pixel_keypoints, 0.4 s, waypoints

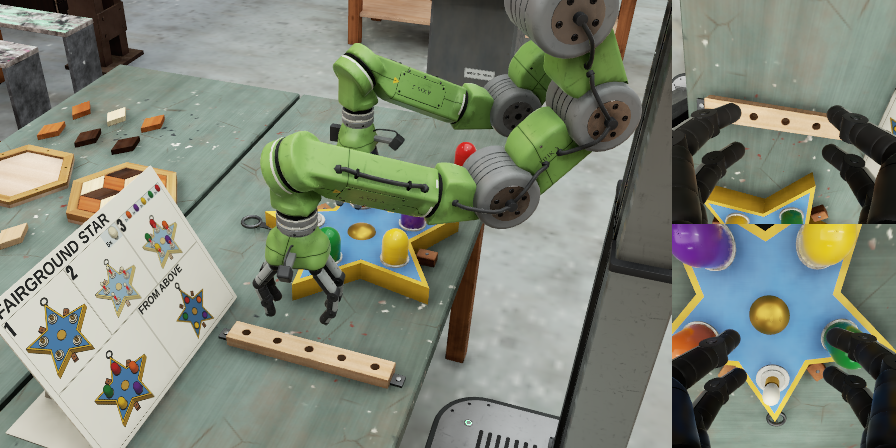R 39 -67 1484, -1 83 56, -34 53 -78, 69, tips 19 -43 147, 18 42 146, -18 42 146, -18 -42 147. L -55 125 1166, 0 82 57, -98 -12 17, 69, tips 19 42 147, 18 -43 147, -18 -42 147, -18 43 146. Base. Camera 941, 0 -82 -57

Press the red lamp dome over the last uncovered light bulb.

R567324572570386569557417570i500500500m500500500r500500500 L461526500437613500489625500t500500500m500499500r500500500 B500500500
